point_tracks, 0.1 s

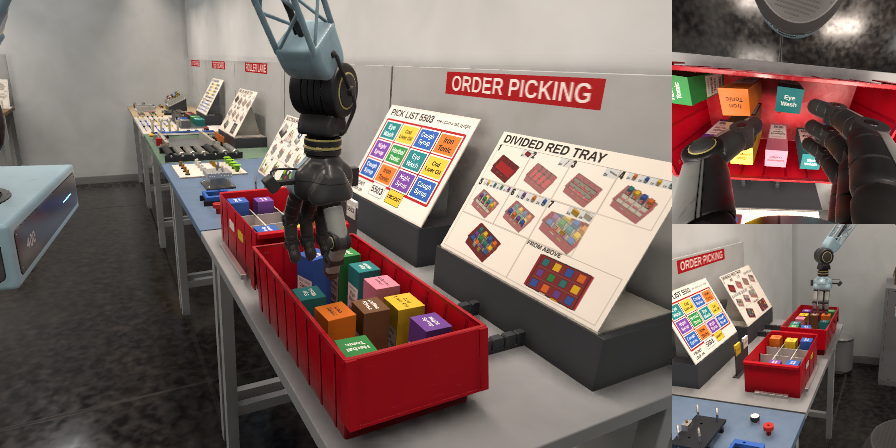R -27 55 842, -3 95 33, -45 -30 84, 58, tips 0 -41 176, 30 39 179, 0 40 178, -30 39 178. Base. Camera 508, 2 -95 -31
0: (321.0, 187.4, 0.803)
1: (329.5, 263.5, 0.810)
2: (310.3, 247.3, 0.875)
3: (0.000, -0.041, 0.176)
4: (0.030, 0.039, 0.179)
5: (0.000, 0.040, 0.178)
6: (-0.030, 0.039, 0.178)
base: (0.000, 0.000, 0.000)

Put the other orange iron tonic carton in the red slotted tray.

0: (334.8, 201.3, 0.751)
1: (343.6, 282.4, 0.758)
2: (321.8, 263.3, 0.823)
3: (0.000, -0.042, 0.176)
